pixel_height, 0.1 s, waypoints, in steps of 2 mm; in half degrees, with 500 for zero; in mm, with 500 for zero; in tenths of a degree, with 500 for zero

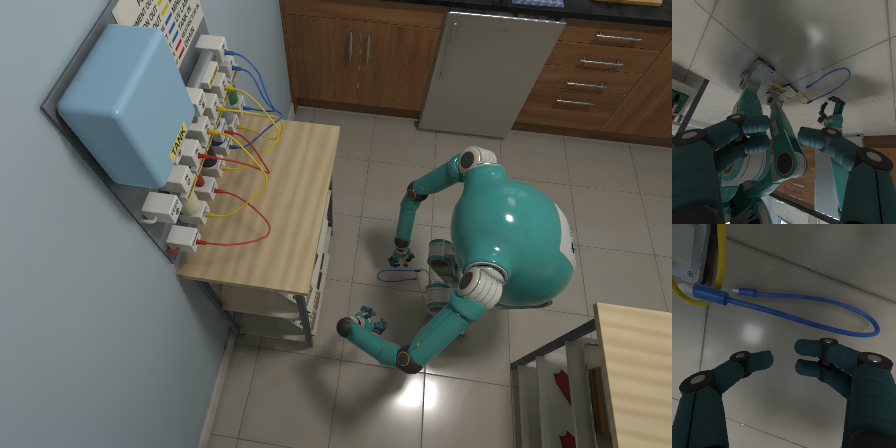R 336 2010 879, 12 99 -5, -96 10 -25, 20, tips 0 -19 129, 12 18 131, -12 18 130. L 177 1748 516, 60 71 37, -60 9 80, 26, tips 0 22 129, 12 -21 130, -12 -21 130. Base. Camera 2109, 0 88 48, 100 0 0

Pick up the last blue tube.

R401261057502515503501i500500500m500500500 L377317181499500501499t500500500i500500500m500500500 B500500500
